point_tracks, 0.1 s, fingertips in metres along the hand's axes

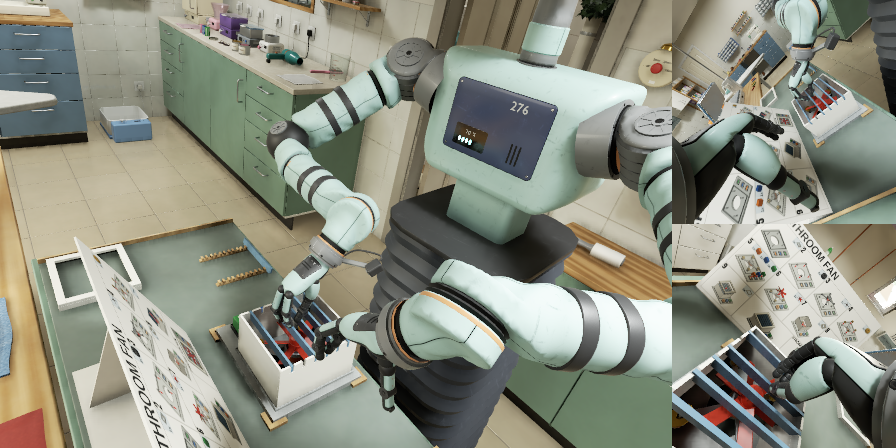R -74 163 755, -19 87 45, -79 13 -60, 6, tips 12 30 105, 18 48 105, 4 49 106. L 23 176 515, -14 85 51, 71 44 -55, 81, tips 13 10 103, 18 -89 104, 3 -90 105. Base. Camera 1512, 14 -85 -51
0: (303.5, 259.3, 0.702)
1: (298.6, 315.7, 0.763)
2: (285.7, 319.7, 0.747)
3 thumb: (0.012, 0.030, 0.105)
4 index: (0.018, 0.048, 0.105)
5 middle: (0.004, 0.049, 0.106)
10: (373.2, 295.2, 0.453)
11: (388.1, 402.0, 0.487)
12: (324.7, 347.8, 0.542)
13 thumb: (0.013, 0.010, 0.103)
14 index: (0.018, -0.089, 0.104)
15 middle: (0.003, -0.090, 0.105)
base: (0.000, 0.000, 0.000)

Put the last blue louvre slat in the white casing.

0: (301.1, 245.2, 0.705)
1: (297.3, 301.7, 0.769)
2: (283.5, 305.8, 0.752)
3 thumb: (0.012, 0.029, 0.105)
4 index: (0.018, 0.049, 0.105)
5 middle: (0.004, 0.050, 0.106)
10: (373.2, 295.0, 0.453)
11: (388.1, 401.9, 0.487)
12: (324.7, 347.7, 0.542)
